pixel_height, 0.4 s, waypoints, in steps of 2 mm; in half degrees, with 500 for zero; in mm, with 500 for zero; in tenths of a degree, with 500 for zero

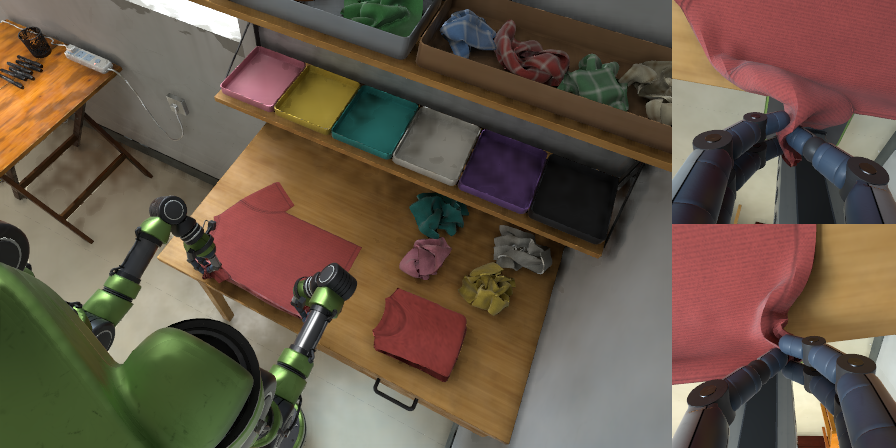R -71 1194 393, -11 97 -21, 87 -1 -49, 0, tips 0 -6 145, 12 5 146, -12 5 146. L -364 1152 521, -7 99 -14, 92 1 -38, 0, tips 0 9 144, 12 -4 146, -12 -3 146. Base. Camera 2017, 1 86 50, 100 -1 0

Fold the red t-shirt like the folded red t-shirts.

R308310410481499511500t500531479i500477486m500477486 L214254432481502509500t500471482i500522487m500524486 B500500500
